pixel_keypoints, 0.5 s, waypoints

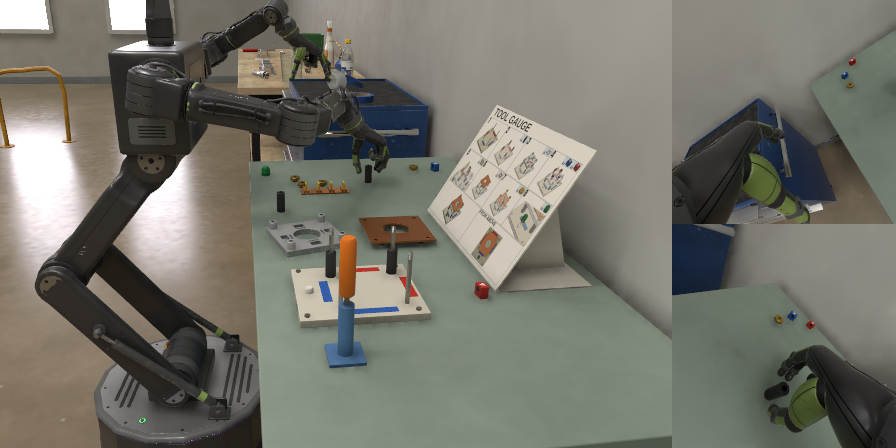R 92 -159 1663, -2 93 37, 92 -13 37, 43, tips 15 18 124, 24 75 125, 7 76 125, -10 40 66, -21 39 59. L -84 -469 1877, -2 93 37, -95 10 -29, 96, tips 15 12 123, 24 -105 124, 6 -106 125, -10 -40 66, -21 -39 60. Base. Camera 517, 2 -93 -37

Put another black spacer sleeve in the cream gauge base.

R533353500524416502538413498t500509500i500490500m500490500r500500499l500500500 L473222500t500500500i499500500r500500500l500500500
